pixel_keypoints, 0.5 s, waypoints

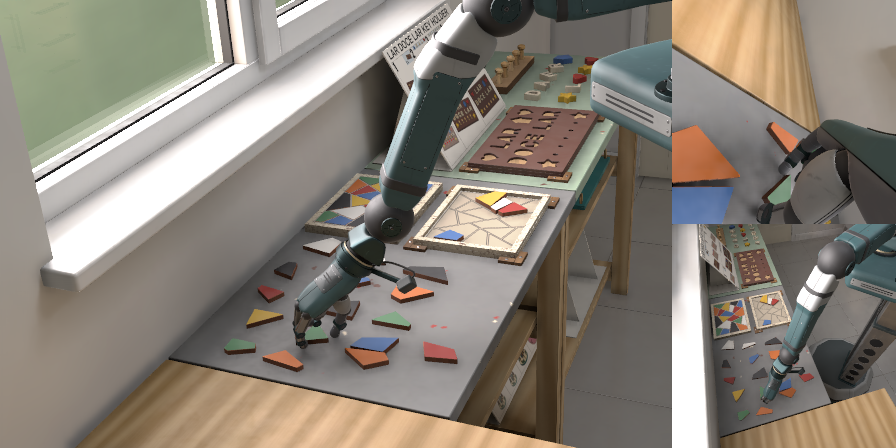R -27 180 1567, -6 73 68, -89 26 -36, 25, tips 15 19 124, 15 74 126, 7 43 74. Base. Camera 866, -8 -89 -44

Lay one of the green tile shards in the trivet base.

R463570520485662499455668508t500500500i500500500m500500499 B500500500
